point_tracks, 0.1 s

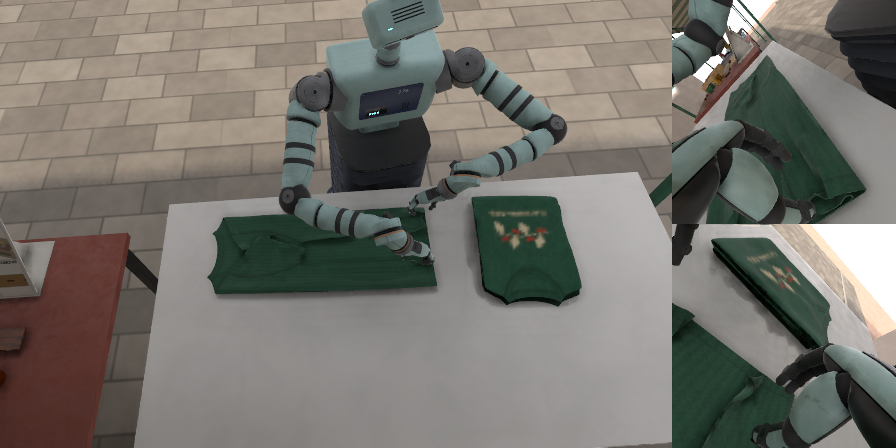R 230 102 1324, -1 47 88, 99 10 -4, 45, tips 13 11 105, 18 68 106, 3 68 106. L 270 -47 1419, 0 49 87, 98 -15 8, 44, tips 12 -11 104, 17 -67 105, 4 -68 105. Base. Camera 1284, -4 -50 -87
0: (420.8, 239.8, 1.218)
1: (402.6, 256.8, 1.325)
2: (424.6, 259.0, 1.322)
3: (0.013, 0.011, 0.105)
4: (0.018, 0.068, 0.106)
5: (0.003, 0.068, 0.106)
10: (427.9, 186.6, 1.314)
11: (430.8, 206.5, 1.422)
12: (411.2, 209.5, 1.416)
13: (0.012, -0.011, 0.104)
14: (0.017, -0.067, 0.105)
15: (0.004, -0.068, 0.105)
base: (0.000, 0.000, 0.000)

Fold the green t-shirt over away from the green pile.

0: (431.8, 242.2, 1.221)
1: (413.4, 260.7, 1.326)
2: (435.5, 260.9, 1.325)
3: (0.013, 0.010, 0.105)
10: (428.4, 186.2, 1.314)
11: (431.3, 207.4, 1.420)
12: (411.1, 208.6, 1.417)
14: (0.017, -0.068, 0.105)
